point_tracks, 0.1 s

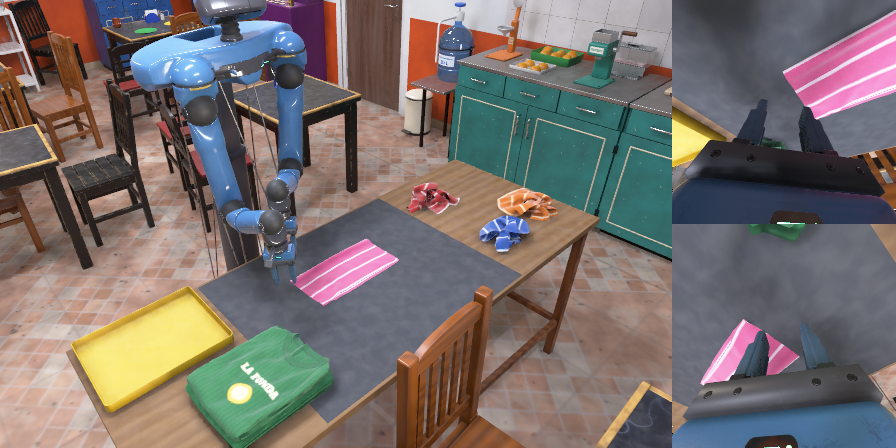R -162 178 1633, 13 82 55, -99 12 7, 45. L -171 97 1746, 10 93 34, 99 -9 -5, 46. Base. Camera 1981, -3 -83 -56
0: (277.3, 248.5, 1.567)
1: (294.6, 277.0, 1.630)
2: (274.6, 279.2, 1.635)
10: (280.6, 218.7, 1.705)
11: (294.9, 250.4, 1.744)
12: (276.0, 252.1, 1.748)
base: (0.000, 0.000, 0.000)

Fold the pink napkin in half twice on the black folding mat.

0: (277.0, 248.8, 1.566)
1: (294.4, 277.3, 1.630)
2: (274.4, 279.5, 1.635)
10: (280.4, 218.9, 1.704)
11: (294.7, 250.6, 1.744)
12: (275.8, 252.3, 1.747)
base: (-0.013, -0.036, 0.082)
